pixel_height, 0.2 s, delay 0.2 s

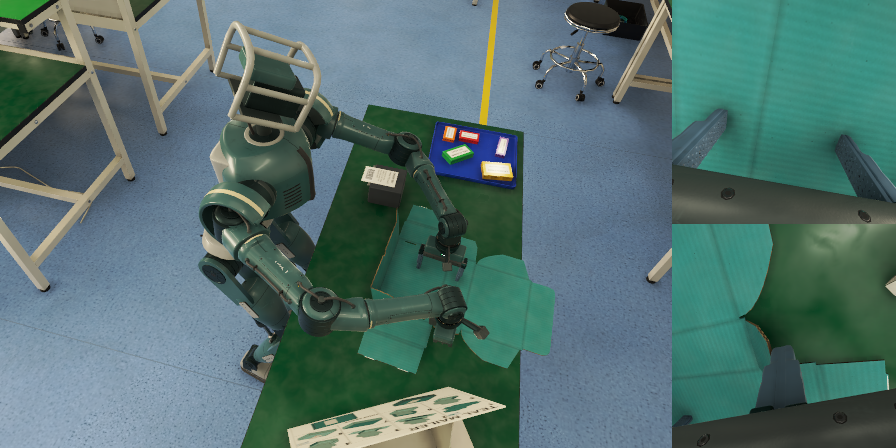R 320 1145 616, 17 98 14, -35 19 -92, 0. L 343 1200 861, 0 100 0, -93 0 37, 109. Base. Camera 1215, 2 76 65, 100 -3 0

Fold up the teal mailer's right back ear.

R451313073515500495500 L436272002500501500501 B500500500
